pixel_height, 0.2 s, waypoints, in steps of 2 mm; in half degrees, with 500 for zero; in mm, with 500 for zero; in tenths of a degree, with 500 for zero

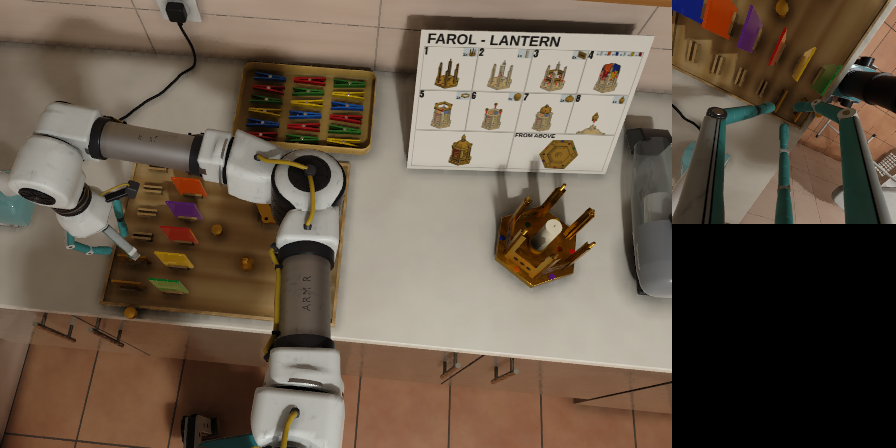R -396 1016 354, 1 100 -1, -12 -1 -99, 33, tips 0 -23 200, 20 12 200, -20 12 200. Base. Camera 2041, 0 93 36, 100 0 0

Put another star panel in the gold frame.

R118246506500497501501t500500500i500500500m500500500 B500500500
